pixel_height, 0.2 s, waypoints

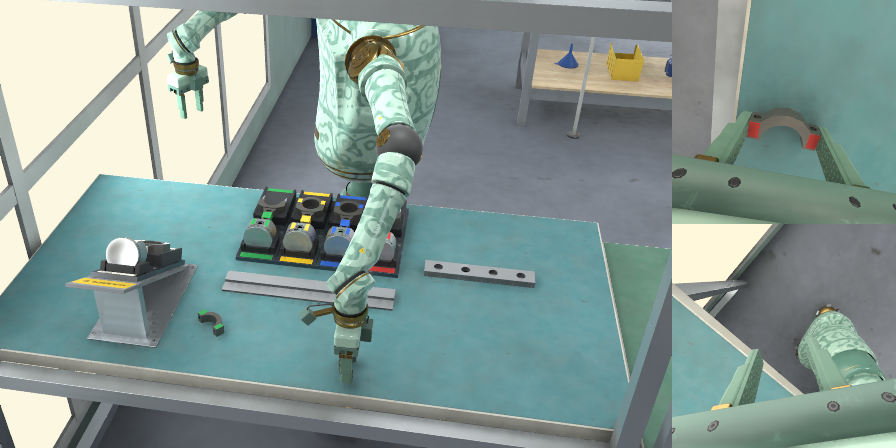R -405 991 2000, 1 100 0, 64 0 77, 50. L 36 1124 1128, 0 100 0, 15 0 99, 71. Base. Camera 1152, 0 57 82, 100 -1 0

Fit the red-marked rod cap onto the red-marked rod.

R191109161 L348355046501500501484 B500500500
